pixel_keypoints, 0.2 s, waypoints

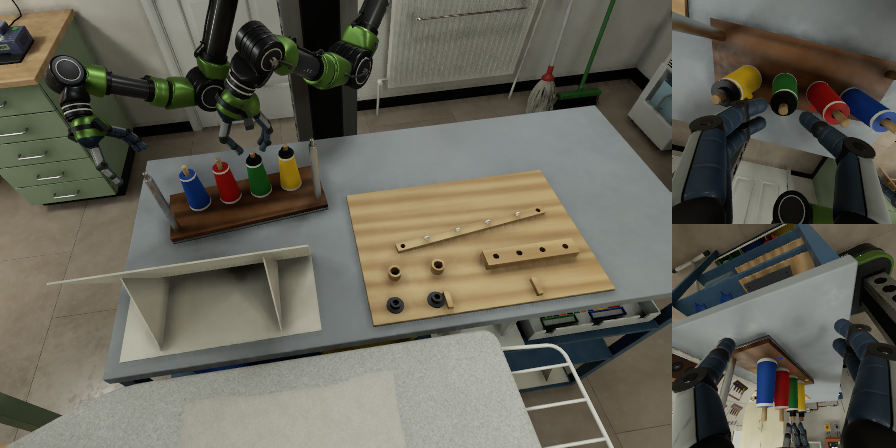R -544 -162 1044, 45 58 68, 12 -79 60, 110, tips 0 -65 146, 12 62 147, -12 63 147. L -203 -184 939, 5 61 79, -93 31 -18, 36, tips 0 26 145, 12 -26 147, -12 -27 147. Base. Camera 813, -4 -60 -80

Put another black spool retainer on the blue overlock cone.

R253356500281436498304381502t500500500i500500500m500500500 L428300486428371488448363487t500500499i500502499m500503499 B500500500
